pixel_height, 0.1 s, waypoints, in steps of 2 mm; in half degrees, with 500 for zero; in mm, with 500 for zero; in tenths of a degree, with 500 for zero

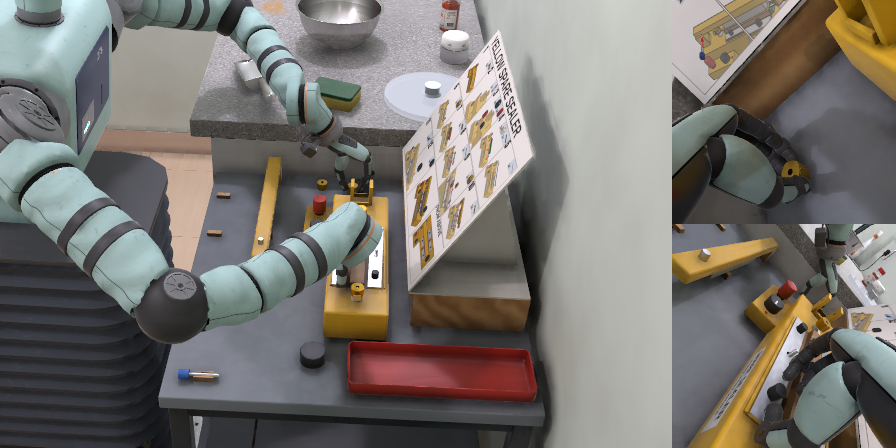R 43 904 1072, 0 100 9, 8 -9 99, 14, tips 14 20 91, 15 58 92, 6 36 61. L 67 952 1397, 0 100 0, -99 0 -13, 14, tips 13 -26 105, 18 -53 105, 4 -53 106. Base. Camera 1769, 2 60 80, 100 -4 0

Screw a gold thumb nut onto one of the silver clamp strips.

R335267445499515501501t500500500i500500500m500500501 L349166433500502500486t501492498i500504499m500503499 B500500500
